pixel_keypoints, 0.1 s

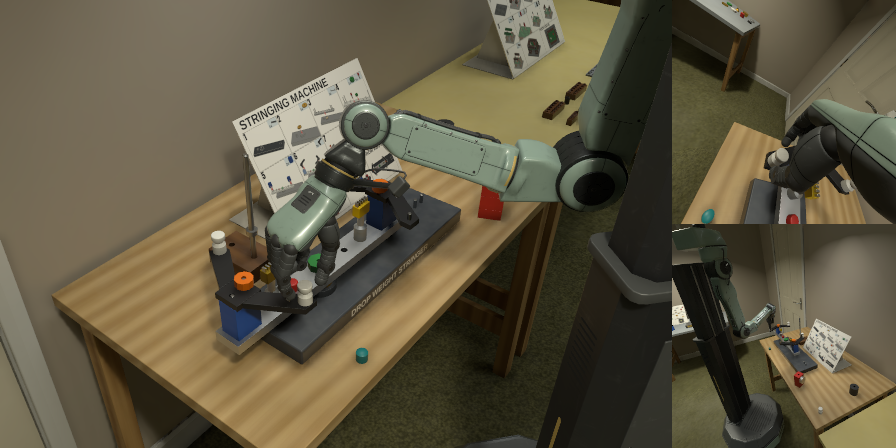R -48 93 1042, -2 83 56, -79 33 -52, 23, tips 19 27 148, 19 86 149, 8 52 89, -14 48 80. Base. Camera 895, 1 -81 -59

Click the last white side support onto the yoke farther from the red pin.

R467471485478562485458576487t500499500i500500500m500500500r500500500 B500500500
